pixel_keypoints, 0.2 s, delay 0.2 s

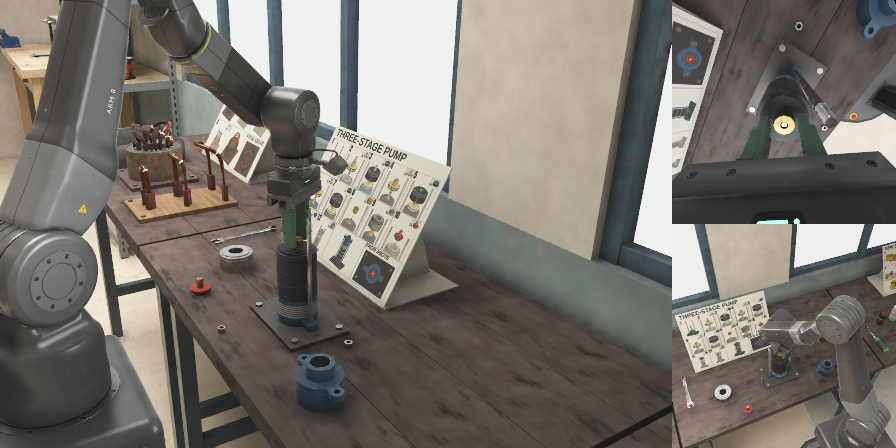R -71 22 1116, 0 93 37, -43 33 -84, 33. Base. Camera 606, 0 -93 -37

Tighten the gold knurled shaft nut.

R458421500455510500465525500 B500500500
